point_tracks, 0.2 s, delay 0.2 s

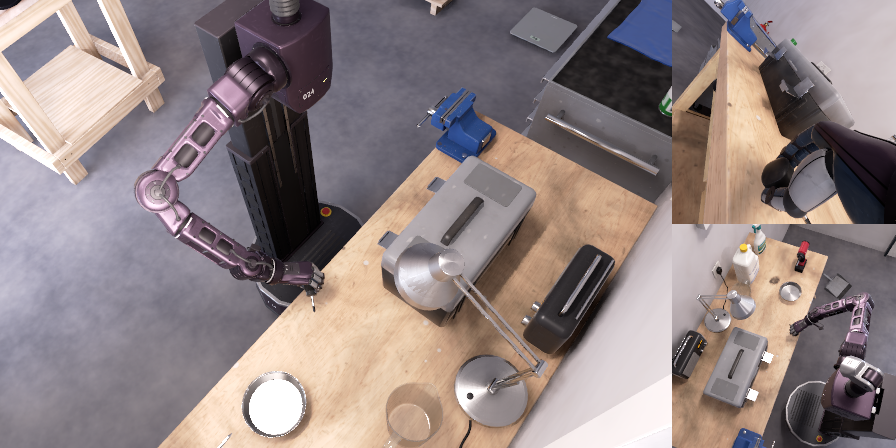R -65 151 1374, 33 55 77, 93 -35 -15, 26, tips 15 18 104, 18 56 105, 3 57 105, -11 52 102, -23 53 92. Camera 2183, -4 -52 -85
0: (291.5, 258.3, 1.281)
1: (301.5, 284.6, 1.377)
2: (318.0, 278.6, 1.370)
3: (0.015, 0.018, 0.104)
4: (0.018, 0.056, 0.105)
5: (0.003, 0.057, 0.105)
6: (-0.011, 0.052, 0.102)
7: (-0.023, 0.053, 0.092)

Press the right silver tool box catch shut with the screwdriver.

0: (301.1, 239.0, 1.320)
1: (325.4, 257.2, 1.413)
2: (334.5, 250.7, 1.402)
3: (0.015, 0.050, 0.091)
4: (0.017, 0.038, 0.099)
5: (0.003, 0.047, 0.101)
6: (-0.010, 0.049, 0.100)
